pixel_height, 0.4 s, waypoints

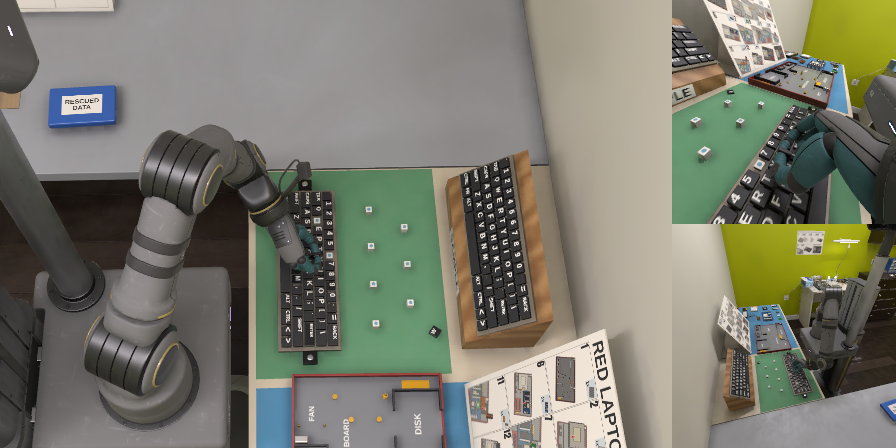R 21 1415 611, 58 82 4, 7 0 -100, 0, tips 15 30 90, 16 43 92, 6 37 53. Base. Camera 1443, 3 90 43, 100 -4 0

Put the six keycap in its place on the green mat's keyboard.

R316259029500501499501t501504498i500495497m500500501 B500500500
